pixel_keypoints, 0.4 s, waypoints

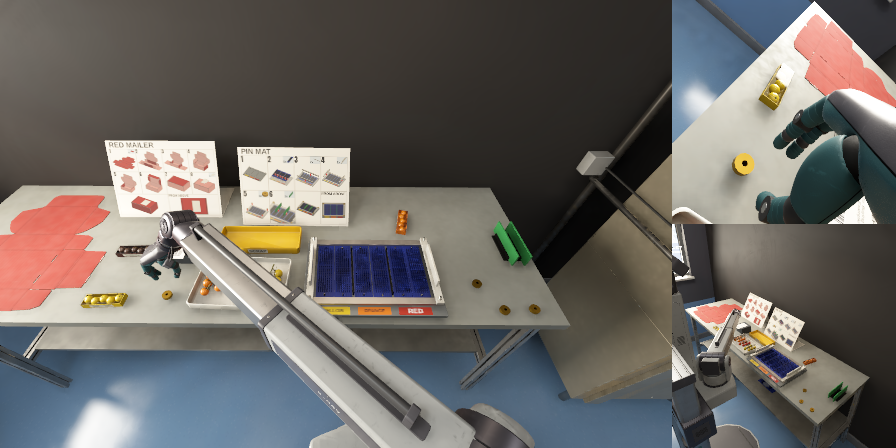R -506 151 855, -1 70 71, -100 0 0, 43, tips 15 19 122, 24 76 123, 6 77 123, -8 31 78, -18 32 70. Base. Head 1 46. Camera 832, 0 -70 -72

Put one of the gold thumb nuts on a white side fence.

R310563556337597551319597551t500500500i500500500m500501500r500500500l501500500 B500500500 E500500
